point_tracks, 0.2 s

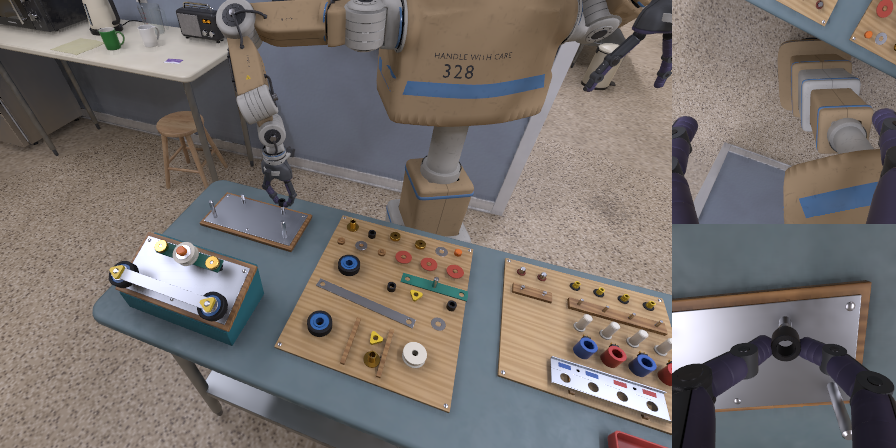R -160 -67 1057, 0 70 71, 88 34 -33, 15, tips 0 -15 146, 0 17 146. L 573 -279 717, 0 70 71, -99 8 -8, 126, tips 0 75 146, 0 -74 147. Base. Camera 1653, 0 -70 -71
0: (275.3, 166.6, 0.972)
1: (275.0, 198.2, 1.063)
2: (285.0, 202.1, 1.051)
3: (0.000, -0.015, 0.146)
4: (0.000, 0.017, 0.146)
10: (664.8, 14.2, 0.631)
11: (590.7, 83.5, 0.711)
12: (659.4, 80.0, 0.723)
13: (0.000, 0.075, 0.146)
14: (0.000, -0.074, 0.147)
base: (0.000, 0.000, 0.000)

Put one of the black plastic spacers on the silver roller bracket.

0: (275.8, 169.3, 0.979)
1: (277.5, 201.3, 1.068)
2: (283.3, 203.5, 1.061)
3: (0.000, -0.003, 0.141)
4: (0.000, -0.002, 0.139)
